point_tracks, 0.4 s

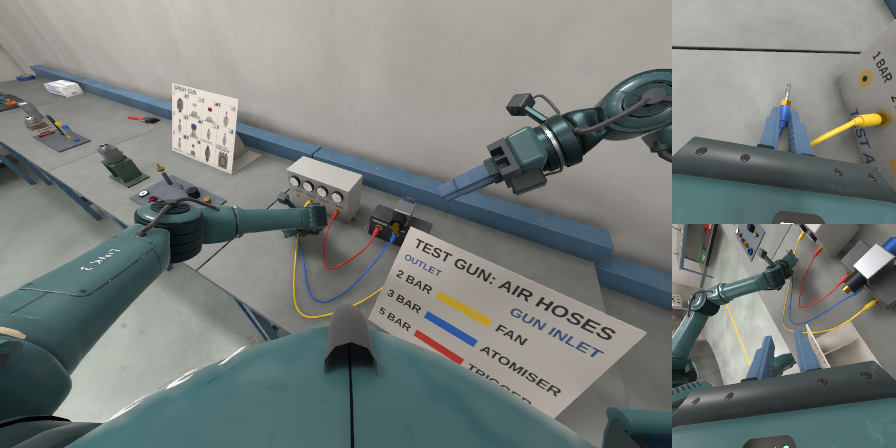R 192 -55 380, -71 37 60, 65 2 76, 29. L -158 1 753, -50 8 86, 73 -50 47, 13. Base. Head 3 47. Camera 574, 0 -68 -73
0: (536.6, 150.9, 0.308)
1: (444.0, 188.7, 0.361)
2: (451.8, 192.5, 0.398)
10: (301.0, 220.0, 0.649)
11: (291.8, 220.9, 0.760)
12: (283.8, 225.7, 0.745)
base: (0.000, 0.000, 0.000)
head: (0.046, 0.820)

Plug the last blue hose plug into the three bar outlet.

0: (536.7, 150.9, 0.307)
1: (443.9, 188.7, 0.361)
2: (451.7, 192.5, 0.397)
10: (293.7, 211.6, 0.608)
11: (289.3, 214.2, 0.723)
12: (283.4, 216.4, 0.716)
head: (0.047, 0.819)
